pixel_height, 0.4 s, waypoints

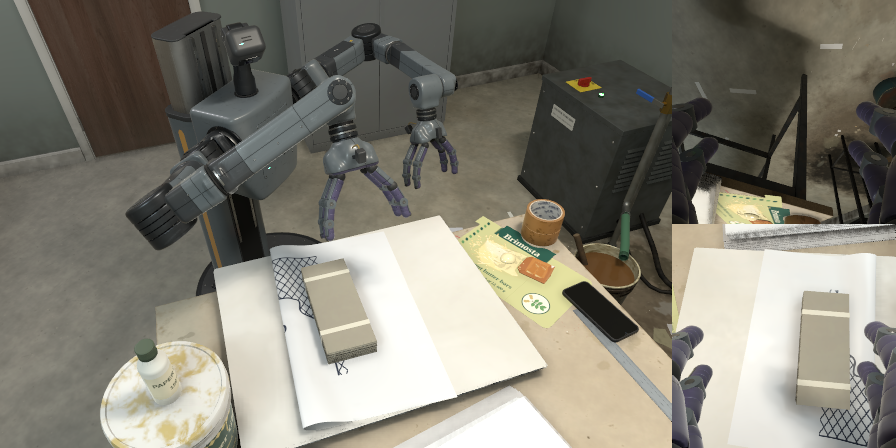R 26 714 817, 20 83 -52, -93 -1 -37, 151, tips 22 -88 176, 22 88 176, -22 88 176, -22 -88 176. L 252 946 1287, 10 94 -33, 81 12 58, 140, tips 22 80 176, 22 -80 176, -22 -80 176, -22 80 176. Camera 967, -3 66 75, 100 5 0

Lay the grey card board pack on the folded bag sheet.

R366217259500500499500t500500500i500500500m500501500r500500500 L430174021500500500501i500500500m500500500r500500500
